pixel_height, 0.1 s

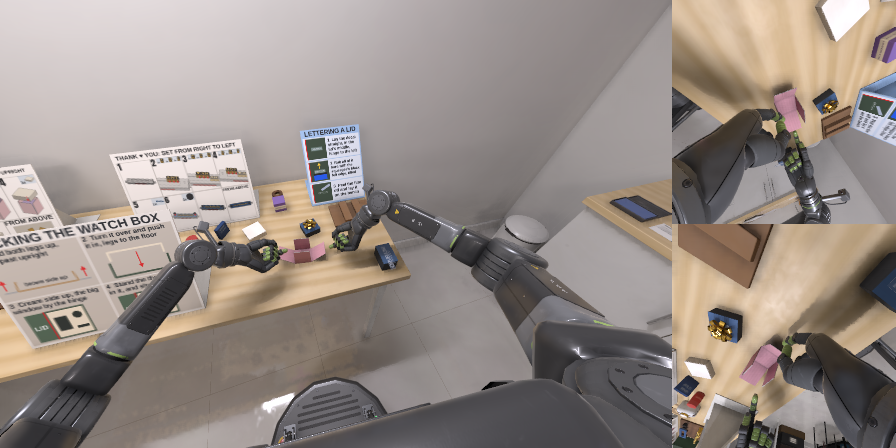R -30 560 455, -96 26 -12, 26 97 3, 0, tips 33 78 95, 29 110 121, 5 41 64, -10 38 59, -22 37 55. L -154 513 407, 84 -1 53, -1 -100 -2, 0, tips 33 -78 95, 28 -110 121, 5 -41 64, -10 -38 58, -22 -37 55. Base. Camera 654, 0 73 68, 100 0 0

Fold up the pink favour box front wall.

R325239092501499500500t499501500i500500500m500500501r500500500l500500500 L293240143506485490500t501500500i500501500m500500501r500500500l500500501 B500500500
